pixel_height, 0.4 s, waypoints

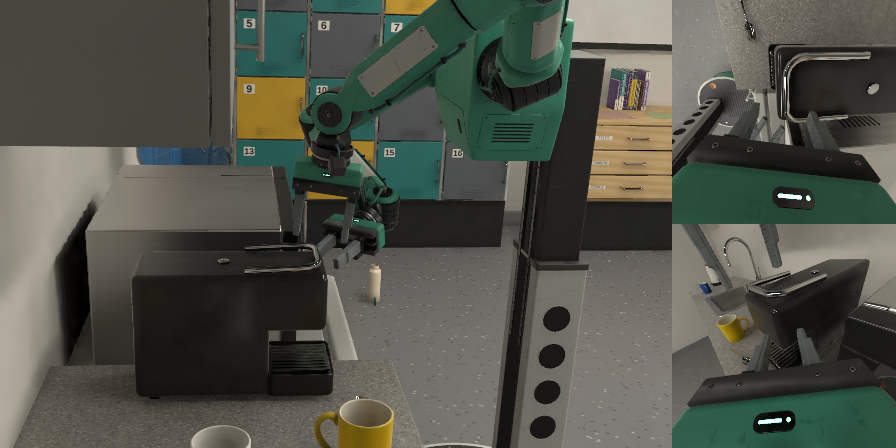R 3 517 1382, -50 21 -84, -86 -1 51, 38. L -10 437 1299, -10 99 5, -99 -10 8, 70. Camera 712, 1 31 95, 100 -4 0

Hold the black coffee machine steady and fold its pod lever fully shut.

R328257195 L320230275500500500500
